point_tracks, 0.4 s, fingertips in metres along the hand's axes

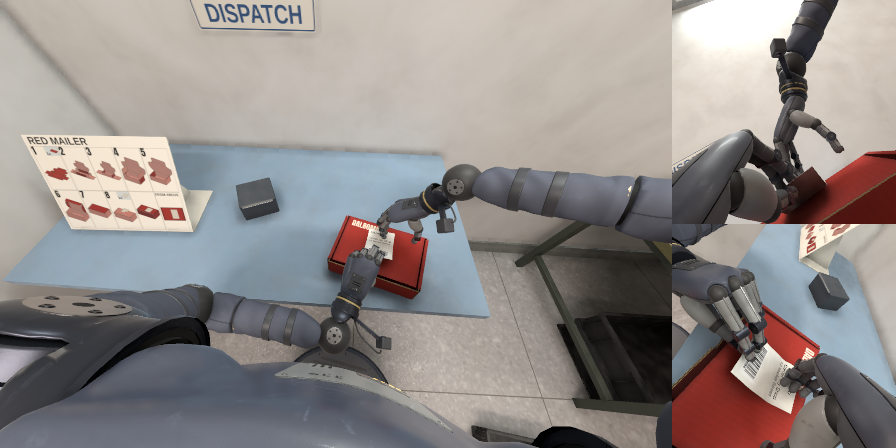R 175 36 620, 13 65 75, -93 -19 32, 66, tips 15 7 124, 21 87 125, 4 87 126, -12 88 122, -28 90 109. L 107 80 587, 39 -38 84, -21 85 48, 0, tips 16 -39 124, 23 -51 125, 6 -48 124, -10 -43 56, -22 -42 50. Base. Camera 1441, 0 -57 -82
0: (402.5, 204.9, 0.530)
1: (414.3, 239.2, 0.606)
2: (382.8, 232.7, 0.634)
3 thumb: (0.015, 0.007, 0.124)
4 index: (0.021, 0.087, 0.125)
5 middle: (0.004, 0.087, 0.126)
6 ring: (-0.012, 0.088, 0.122)
7 little: (-0.028, 0.090, 0.109)
10: (362.7, 280.7, 0.487)
11: (374.9, 256.5, 0.592)
12: (377.1, 250.5, 0.582)
13 thumb: (0.016, -0.039, 0.124)
14 index: (0.023, -0.051, 0.125)
15 middle: (0.006, -0.048, 0.124)
16 ring: (-0.010, -0.043, 0.056)
17 little: (-0.022, -0.042, 0.050)
base: (0.000, 0.000, 0.000)

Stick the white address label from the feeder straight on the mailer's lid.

0: (412.6, 207.7, 0.521)
1: (423.2, 242.2, 0.596)
2: (390.8, 235.5, 0.624)
3 thumb: (0.015, 0.006, 0.124)
5 middle: (0.004, 0.087, 0.125)
6 ring: (-0.012, 0.087, 0.122)
10: (362.6, 280.6, 0.487)
11: (374.8, 256.4, 0.592)
12: (377.1, 250.4, 0.582)
13 thumb: (0.017, -0.053, 0.119)
14 index: (0.022, -0.044, 0.122)
15 middle: (0.006, -0.041, 0.120)
16 ring: (-0.010, -0.044, 0.056)
